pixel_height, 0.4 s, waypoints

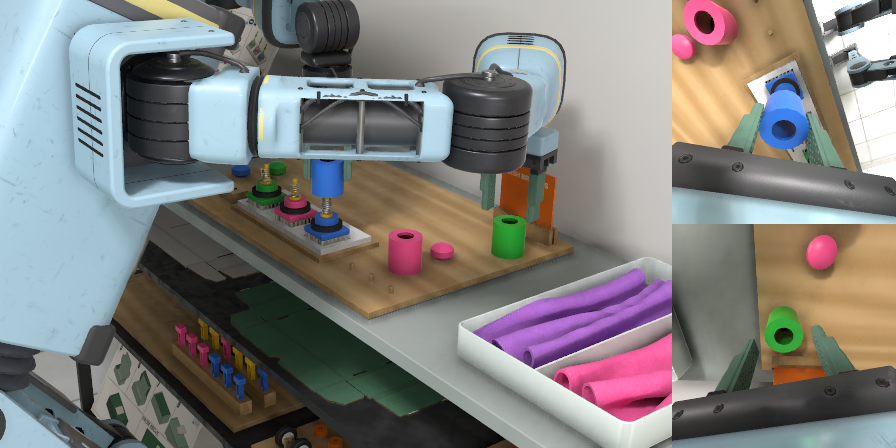R 250 527 1347, 0 100 1, -76 0 65, 63. L -11 481 1372, 0 100 0, -100 0 7, 47. Base. Camera 612, 0 38 92, 100 0 0

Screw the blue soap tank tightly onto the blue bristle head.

R509205086 L326188102500496500490 B500500500
